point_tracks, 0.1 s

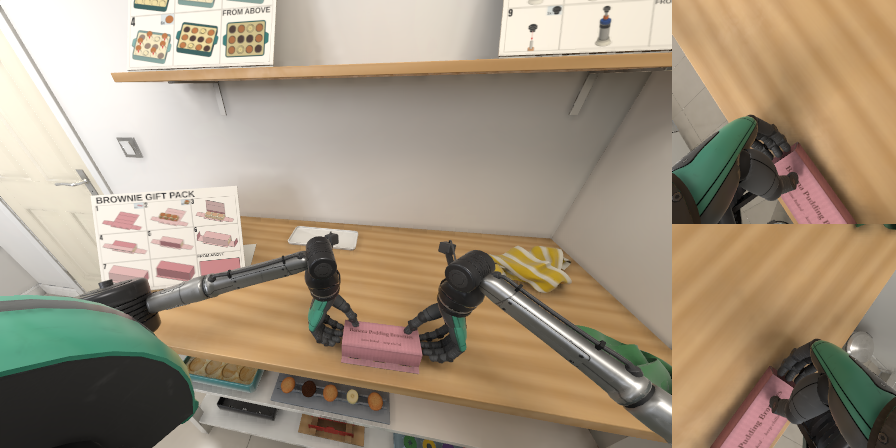R 182 249 503, -62 61 49, 77 59 24, 30, tips 15 24 125, 21 69 125, 4 69 125, -12 70 122, -28 73 109. L 24 238 525, 65 69 32, 74 -50 -45, 30, tips 15 -24 124, 21 -69 125, 4 -69 125, -13 -70 122, -27 -72 109. Base. Head 28 30. Camera 535, -2 -85 -53
0: (464.6, 311.5, 0.444)
1: (408.6, 328.4, 0.497)
2: (423.7, 338.9, 0.509)
3: (0.015, 0.024, 0.125)
4: (0.021, 0.069, 0.125)
5: (0.004, 0.069, 0.125)
6: (-0.012, 0.070, 0.122)
7: (-0.028, 0.073, 0.109)
10: (309.9, 294.3, 0.487)
11: (353.4, 321.1, 0.514)
12: (337.1, 327.3, 0.537)
13: (0.015, -0.024, 0.124)
14: (0.021, -0.069, 0.125)
15: (0.004, -0.069, 0.125)
16: (-0.013, -0.070, 0.122)
17: (-0.027, -0.072, 0.109)
base: (0.000, 0.000, 0.000)
head: (0.488, 0.524)

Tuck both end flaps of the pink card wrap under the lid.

0: (476.3, 308.3, 0.435)
1: (418.0, 326.1, 0.488)
2: (433.5, 336.8, 0.500)
4: (0.021, 0.070, 0.125)
5: (0.004, 0.070, 0.125)
10: (302.0, 288.7, 0.482)
11: (345.9, 316.3, 0.510)
12: (329.9, 322.7, 0.532)
14: (0.021, -0.069, 0.126)
15: (0.004, -0.068, 0.125)
head: (0.486, 0.524)
